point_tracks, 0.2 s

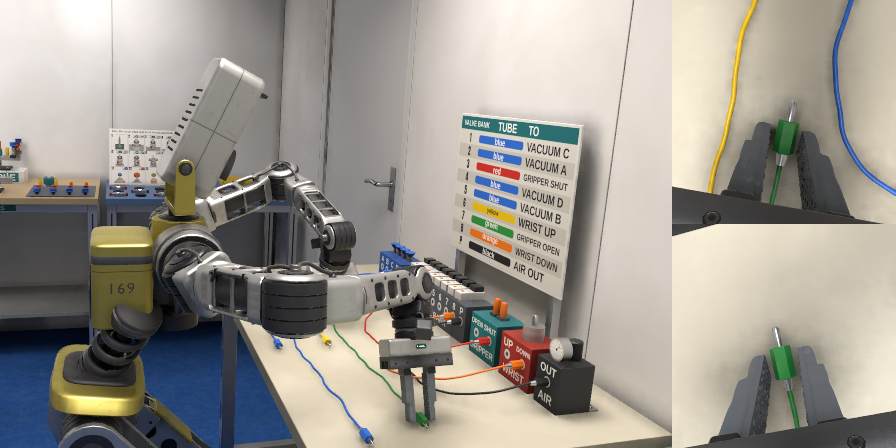R 136 306 1107, 6 98 -17, -95 1 -31, 23. L -27 199 1605, -17 83 53, 95 1 30, 23. Base. Camera 521, 6 -98 -19
0: (413.3, 337.1, 1.127)
1: (431.3, 410.9, 1.113)
2: (406.9, 413.3, 1.100)
10: (332.0, 267.1, 1.541)
11: (332.0, 307.6, 1.611)
12: (314.6, 308.2, 1.598)
base: (0.000, 0.000, 0.000)

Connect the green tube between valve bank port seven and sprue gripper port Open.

0: (413.3, 337.1, 1.127)
1: (428.3, 411.2, 1.112)
2: (410.1, 413.0, 1.102)
10: (332.1, 267.0, 1.541)
11: (329.8, 307.6, 1.609)
12: (316.9, 308.0, 1.600)
